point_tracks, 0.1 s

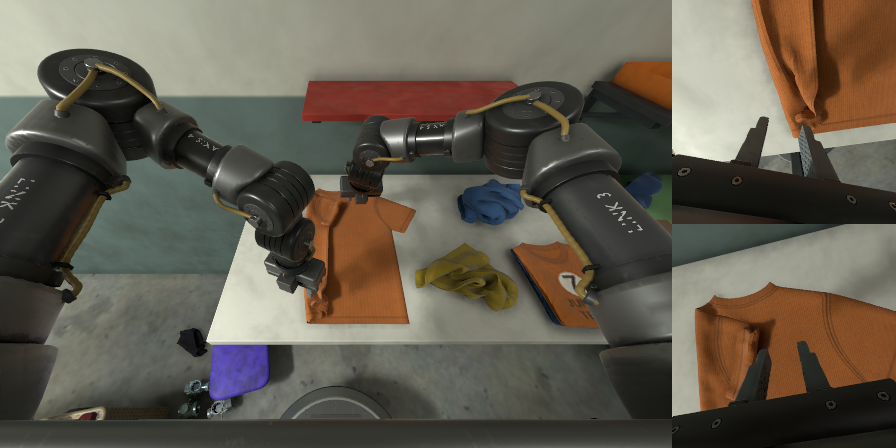R 65 -83 744, -2 19 98, 100 -3 2, 33. L -79 147 548, 1 63 78, 93 28 -24, 37. Base. Head 0 49. Camera 1393, 0 -66 -75
0: (360.8, 182.5, 0.626)
1: (347.4, 196.3, 0.743)
2: (364.4, 195.9, 0.744)
10: (293.0, 260.7, 0.455)
11: (311.9, 291.8, 0.542)
12: (289.6, 283.1, 0.555)
base: (0.000, 0.000, 0.000)
head: (-0.002, 0.850)

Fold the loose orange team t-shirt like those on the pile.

0: (353.8, 182.6, 0.631)
1: (342.3, 196.3, 0.749)
2: (359.2, 196.3, 0.749)
10: (295.5, 262.3, 0.457)
11: (312.7, 295.2, 0.540)
12: (292.4, 282.9, 0.559)
